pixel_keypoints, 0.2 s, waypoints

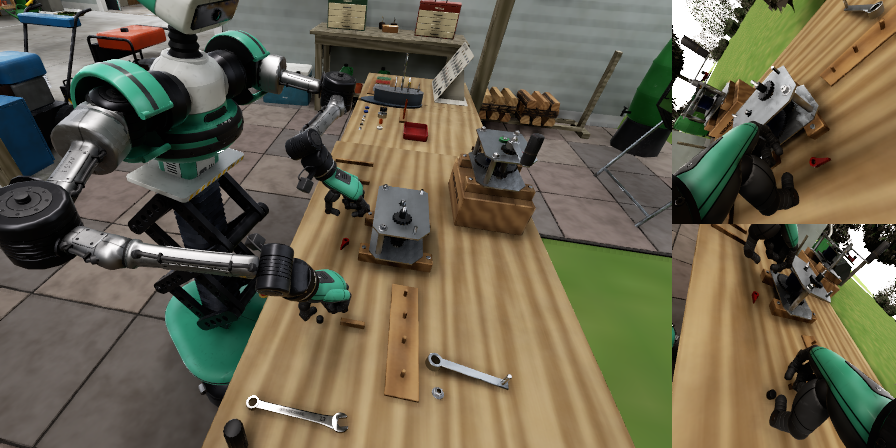R -29 174 683, -5 78 62, 77 -37 52, 13, tips 18 27 107, 17 67 108, 7 43 74, -10 41 66, -21 39 60. L 25 -20 862, -4 66 75, -99 -10 4, 16, tips 17 -25 106, 17 -68 107, 6 -43 74, -10 -40 66, -21 -39 60. Base. Camera 1447, 5 -78 -62

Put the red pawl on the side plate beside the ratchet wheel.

R486575511479640512489630507t500501500i500499500m500500500r500500500l500500500 L512452517501502515517504515t500500500i500500500m499500500r500500500l500500500 B500500500
